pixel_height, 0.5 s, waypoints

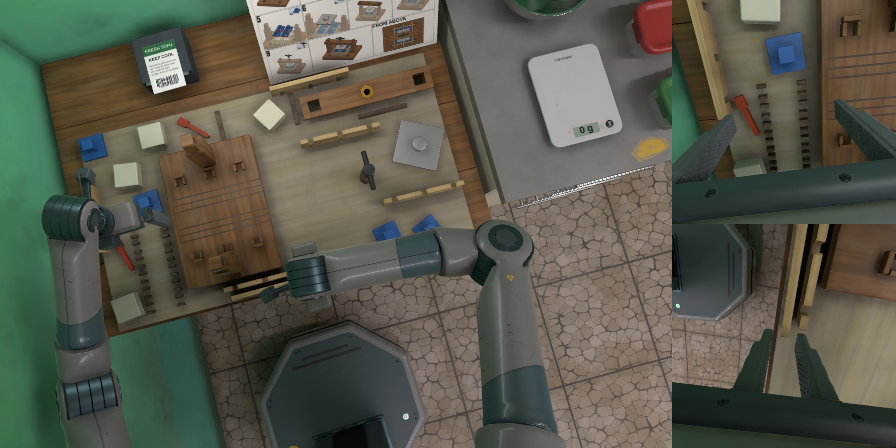R -44 1130 -5, 1 100 0, -26 0 97, 30. L -430 1082 91, 0 100 0, 95 0 30, 128. Base. Camera 1199, 0 100 10, 100 0 0

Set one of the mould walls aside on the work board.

R314275035500500500500 L133230117
